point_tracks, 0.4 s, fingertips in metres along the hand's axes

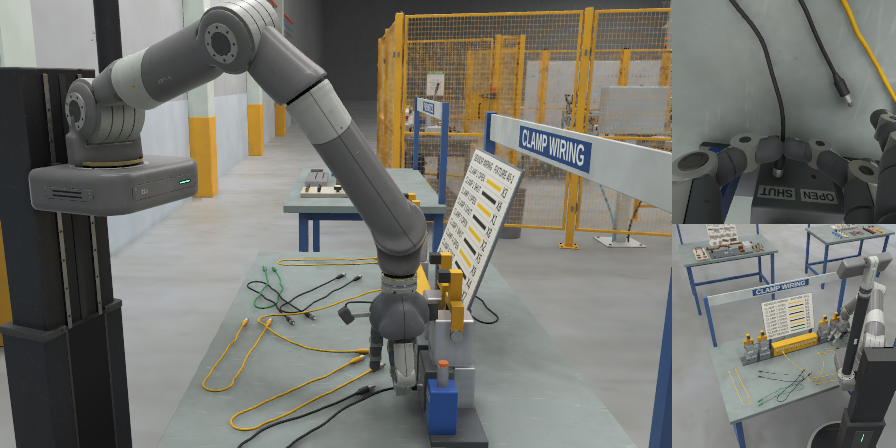R 109 280 1069, 2 97 23, -6 -23 97, 0, tips 0 -13 159, 30 99 175, 0 8 161, -30 99 174. Base. Camera 1409, 0 -97 -22
0: (398.2, 319.9, 1.042)
1: (399.2, 387.9, 1.060)
2: (397.3, 382.3, 1.079)
3 thumb: (0.000, -0.013, 0.159)
4 index: (0.030, 0.099, 0.175)
5 middle: (0.000, 0.008, 0.161)
6 ring: (-0.030, 0.099, 0.174)
base: (0.000, 0.000, 0.000)

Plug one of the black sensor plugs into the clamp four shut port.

0: (398.0, 319.7, 1.042)
1: (399.8, 389.6, 1.053)
2: (396.7, 380.2, 1.086)
3 thumb: (0.000, -0.019, 0.158)
4 index: (0.030, 0.124, 0.157)
5 middle: (0.000, 0.018, 0.160)
6 ring: (-0.030, 0.124, 0.157)
